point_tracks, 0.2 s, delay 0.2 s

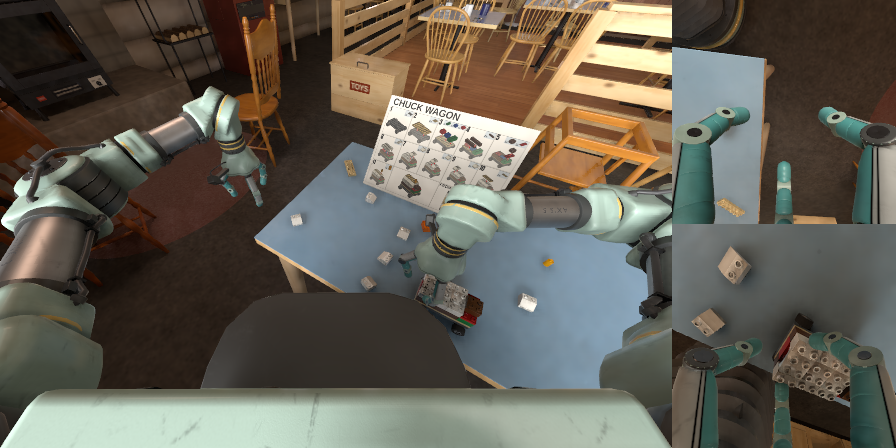R 206 132 524, 1 63 78, 86 39 -33, 64, tips 0 -36 145, 38 18 146, -37 18 146. L -251 -97 670, 0 61 79, -100 6 -5, 87, tips 0 52 146, 45 -26 146, -45 -26 146. Base. Head 0 52. Camera 1297, 0 -62 -79
0: (441.5, 252.7, 0.430)
1: (406.0, 271.2, 0.538)
2: (441.3, 288.3, 0.510)
3: (0.000, -0.036, 0.145)
4: (0.038, 0.018, 0.146)
5: (-0.037, 0.018, 0.146)
10: (237.3, 156.8, 0.575)
11: (232.8, 191.7, 0.667)
12: (269.2, 189.7, 0.673)
13: (0.000, 0.052, 0.146)
14: (0.045, -0.026, 0.146)
15: (-0.045, -0.026, 0.146)
base: (0.000, 0.000, 0.000)
head: (-0.001, 0.901)

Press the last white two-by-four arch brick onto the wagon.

0: (440.3, 254.2, 0.435)
1: (413.4, 276.2, 0.536)
2: (431.5, 285.0, 0.521)
3: (0.000, -0.025, 0.142)
4: (0.014, 0.008, 0.139)
5: (-0.014, 0.008, 0.139)
10: (237.4, 156.8, 0.575)
11: (232.7, 191.7, 0.667)
12: (269.2, 189.8, 0.673)
15: (-0.044, -0.025, 0.146)
base: (0.000, 0.000, 0.001)
head: (0.002, 0.900)
